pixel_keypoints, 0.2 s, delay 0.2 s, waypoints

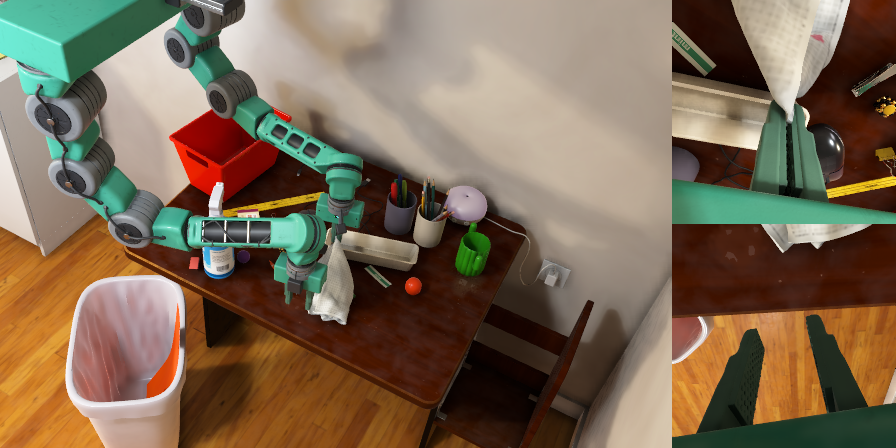R -87 187 1697, -8 69 72, 95 28 -16, 38. L 1 46 1866, -8 71 70, -97 -22 11, 2. Base. Camera 2184, 7 -71 -70

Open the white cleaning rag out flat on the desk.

R471564530460609527478611533 L503475500496524500501526500 B500500500
